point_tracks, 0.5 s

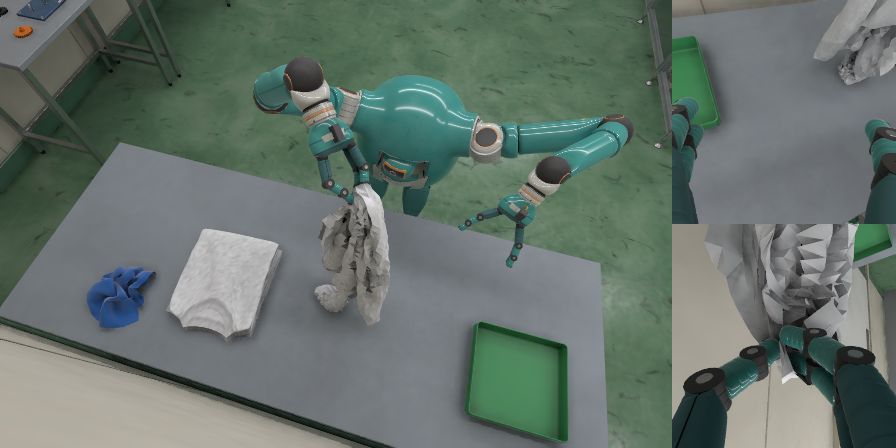R 34 -59 734, 40 90 18, 83 -44 34, 0, tips 0 -11 147, 12 5 147, -12 8 148. L 400 51 995, -52 76 39, -77 -61 18, 126, tips 0 75 145, 12 -74 147, -12 -74 147. Base. Camera 1218, 1 -47 -88
0: (327.7, 134.7, 0.712)
1: (348.2, 194.7, 0.730)
2: (356.7, 190.4, 0.737)
3: (0.000, -0.011, 0.147)
4: (0.012, 0.005, 0.147)
5: (-0.012, 0.008, 0.148)
10: (518.3, 206.9, 0.949)
11: (463.3, 225.2, 1.009)
12: (509.8, 259.7, 0.982)
13: (0.000, 0.075, 0.145)
14: (0.012, -0.074, 0.147)
15: (-0.012, -0.074, 0.147)
base: (0.000, 0.000, 0.000)

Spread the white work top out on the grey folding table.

0: (343.7, 95.9, 0.641)
1: (369.9, 160.6, 0.633)
2: (379.9, 156.2, 0.639)
3: (0.000, 0.021, 0.128)
4: (0.012, -0.018, 0.134)
5: (-0.012, -0.017, 0.134)
10: (518.3, 206.9, 0.949)
11: (463.3, 225.2, 1.009)
12: (509.8, 259.6, 0.982)
